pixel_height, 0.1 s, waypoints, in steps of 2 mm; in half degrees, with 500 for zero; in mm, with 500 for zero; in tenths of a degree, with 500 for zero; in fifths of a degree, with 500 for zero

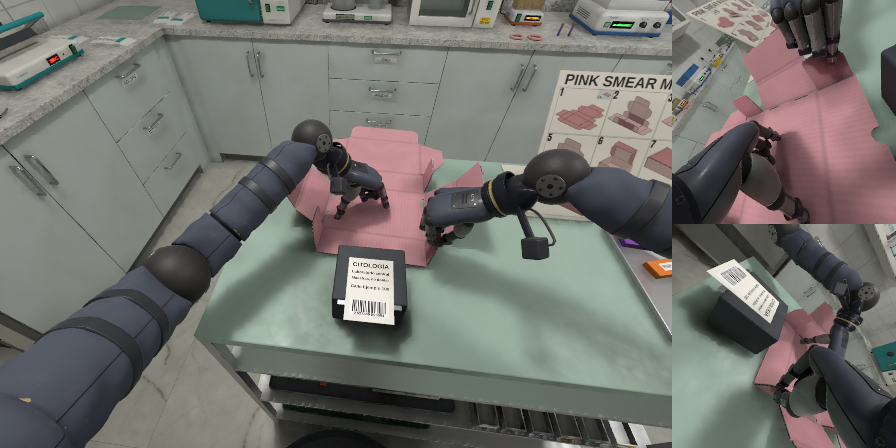R 190 452 355, 2 99 16, -97 -2 25, 0, tips 16 38 124, 17 51 125, 6 44 69, -10 40 61, -21 39 55. L 63 499 482, 0 100 1, -96 1 -29, 73, tips 14 13 122, 14 -104 124, 6 -44 73, -10 -41 64, -22 -39 58. Base. Head 0 49. Camera 1381, 0 75 66, 100 0 0

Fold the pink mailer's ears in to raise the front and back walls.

R433227468501500500500t502521491i503479490m500500497r500500497l500500499 L361213433499499501485t501496501i501502501m500500499r500500499l500500499 B500500500 E500499
